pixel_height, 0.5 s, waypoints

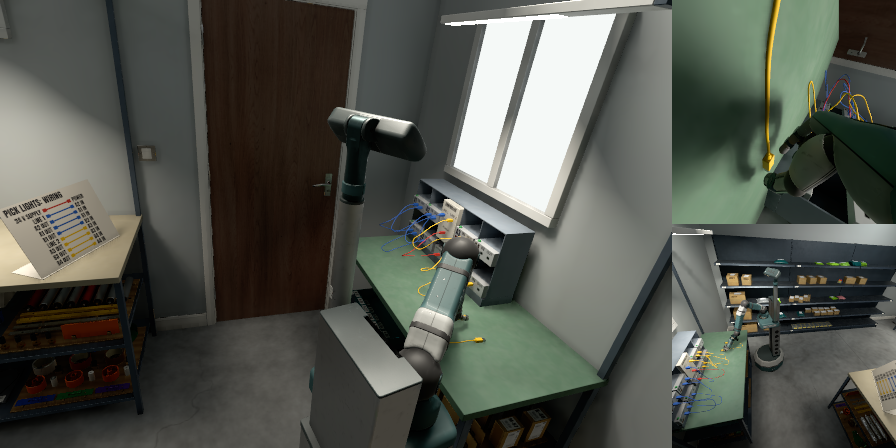R 592 893 1194, 82 51 28, -38 10 92, 21, tips 16 21 124, 15 72 126, 7 43 74. Base. Camera 918, 4 41 91, 100 -10 0

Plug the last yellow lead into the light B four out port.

R461316012500501500499t500500500i500501500m500500500 B500500500
